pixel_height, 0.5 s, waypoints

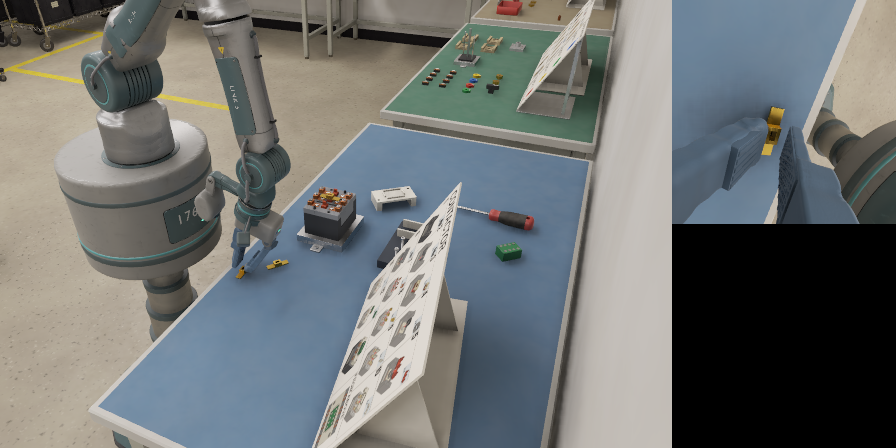R -212 701 880, -30 95 12, -88 -32 35, 16. Base. Camera 732, -1 57 82, 100 2 0

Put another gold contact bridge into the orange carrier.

R240259031500500500500 B500500500
